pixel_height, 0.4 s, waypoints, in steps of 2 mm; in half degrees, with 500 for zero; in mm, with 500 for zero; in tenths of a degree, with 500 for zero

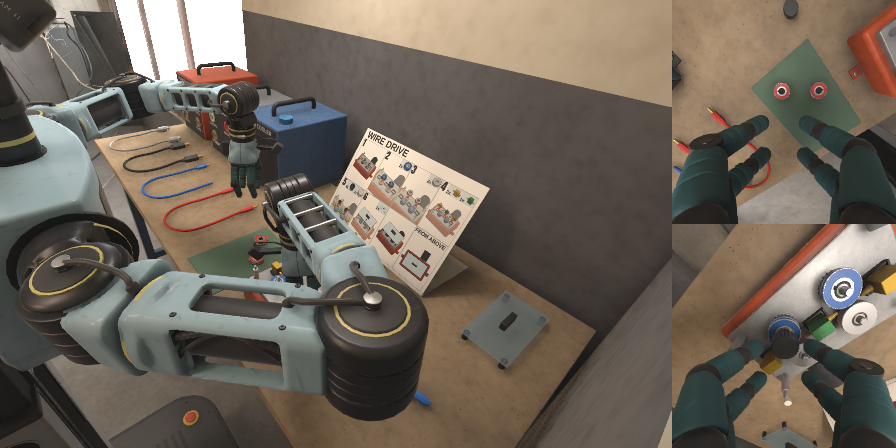R -26 511 474, 14 99 2, 0 -2 100, 37, tips 19 -26 131, 19 27 131, -19 26 131, -19 -26 131. L -197 454 767, 0 100 0, 1 0 -100, 28, tips 19 22 131, 19 -22 131, -19 -21 131, -19 22 131. Base. Camera 1456, 3 58 81, 100 -6 0

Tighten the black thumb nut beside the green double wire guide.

R307292472500496500495t500506500i500494500m500494500r500506500 L247187501500500500501t500500500i500499500m500500499r500499500 B500500500
